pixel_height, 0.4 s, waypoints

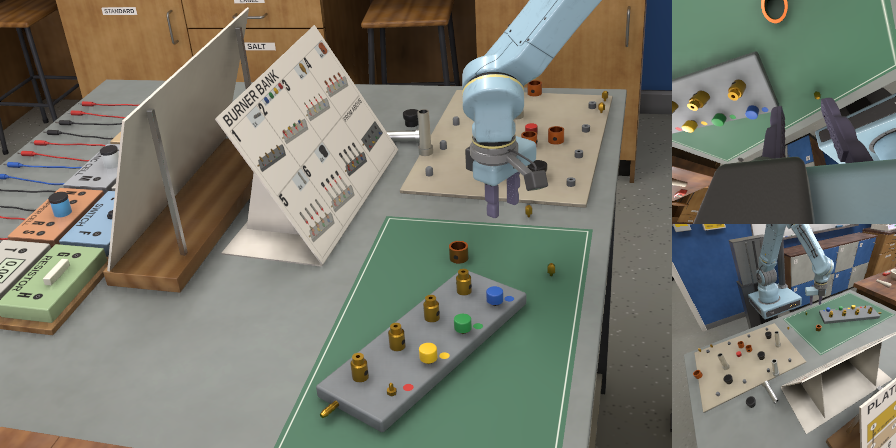R 161 730 1207, -1 100 0, 72 1 69, 38. Base. Camera 860, -6 52 85, 99 11 0

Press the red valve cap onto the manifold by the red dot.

R506158129500510500500
